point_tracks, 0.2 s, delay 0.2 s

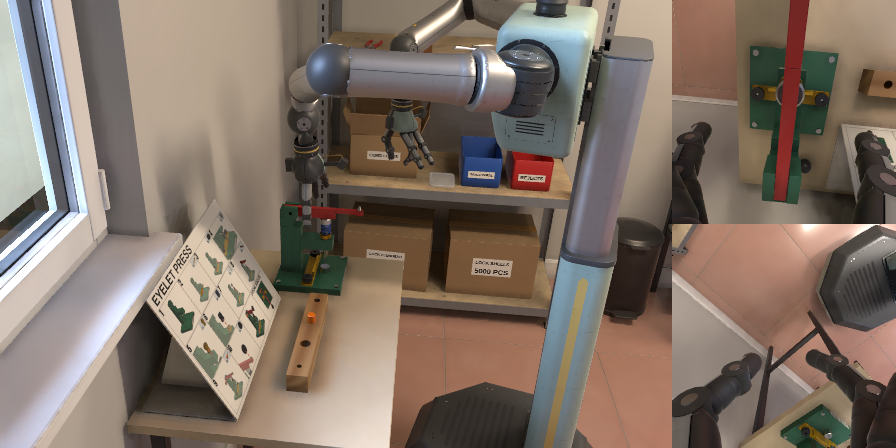R 182 -193 1964, -1 89 47, 68 35 -65, 39, tips 0 -29 145, 23 102 129, 0 27 147, -23 102 129. L -60 -42 1675, 6 86 51, -12 51 -85, 126, tips 0 75 145, 23 -101 130, 0 -73 147, -23 -99 132. Base. Camera 944, 1 -88 -47
0: (400.2, 116.5, 1.908)
1: (390.5, 153.4, 1.983)
2: (405.5, 159.2, 1.945)
3: (0.000, -0.029, 0.145)
4: (0.023, 0.102, 0.129)
5: (0.000, 0.027, 0.147)
6: (-0.023, 0.102, 0.129)
10: (306.7, 162.1, 1.614)
11: (306.2, 221.1, 1.613)
12: (315.1, 191.9, 1.738)
13: (0.000, 0.075, 0.145)
14: (0.023, -0.101, 0.130)
15: (0.000, -0.073, 0.147)
16: (-0.023, -0.099, 0.132)
base: (0.000, 0.000, 0.000)

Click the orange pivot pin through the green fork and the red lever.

0: (400.3, 116.5, 1.908)
1: (390.6, 153.4, 1.983)
2: (405.5, 159.1, 1.945)
5: (0.000, 0.028, 0.146)
6: (-0.023, 0.103, 0.129)
10: (307.8, 156.3, 1.574)
11: (310.4, 214.4, 1.582)
12: (311.7, 189.4, 1.689)
13: (0.000, 0.059, 0.145)
14: (0.023, -0.103, 0.129)
15: (0.000, -0.060, 0.146)
16: (-0.023, -0.103, 0.129)
